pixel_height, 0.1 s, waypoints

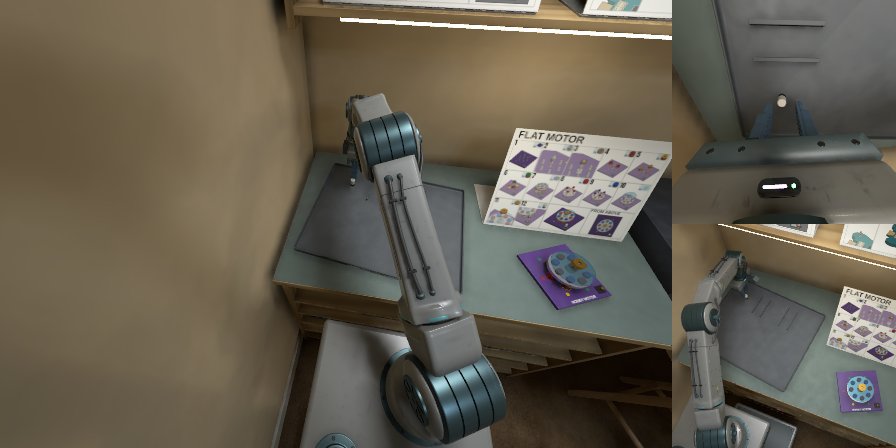R 69 605 682, 0 100 -1, -20 -1 -98, 32. Base. Camera 683, 0 80 60, 100 0 0

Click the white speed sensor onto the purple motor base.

R352174058501500500500 B500500500
